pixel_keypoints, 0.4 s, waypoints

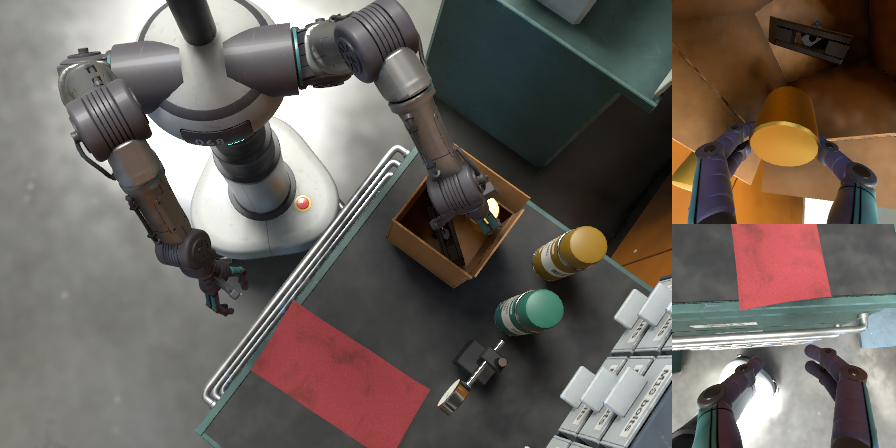R -167 121 1183, 33 50 80, -60 77 -24, 34, tips 0 -23 96, 8 22 97, -8 22 97. L 232 -21 1114, 42 16 90, -38 -86 33, 41, tips 0 27 95, 8 -26 97, -8 -24 97. Camera 1257, 0 -19 -98

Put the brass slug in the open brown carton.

R364557500410586500388628499t500499501i500500500m500500500 L618471566631474557643509562t500463482i500532488m500530488
